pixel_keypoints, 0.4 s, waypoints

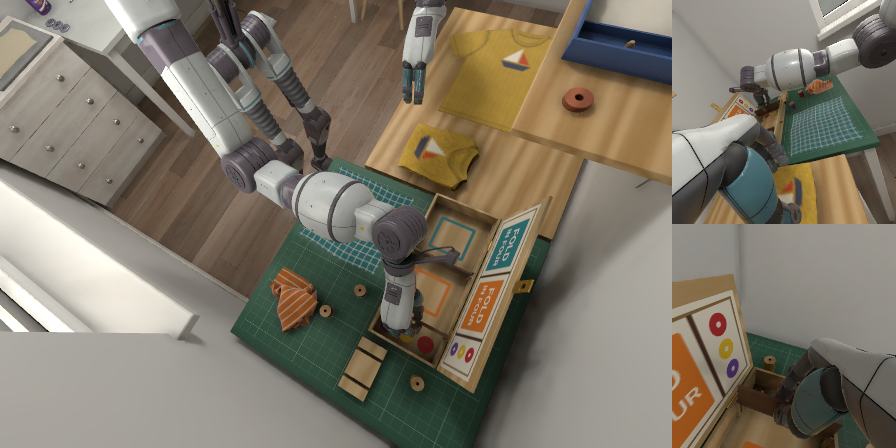R 183 221 731, 47 46 75, -49 84 -21, 0, tips 22 48 153, 31 68 154, 5 69 154. L 196 -352 803, 16 41 90, 17 -91 39, 56, tips 21 -20 153, 30 -96 155, 6 -96 154. Base. Camera 1666, -17 -33 -93

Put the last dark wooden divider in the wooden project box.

R562621520578638517577645519t502523491i498485494m501490495 L579228500577275502574311498t500500500i500500500m500500500 B500500500
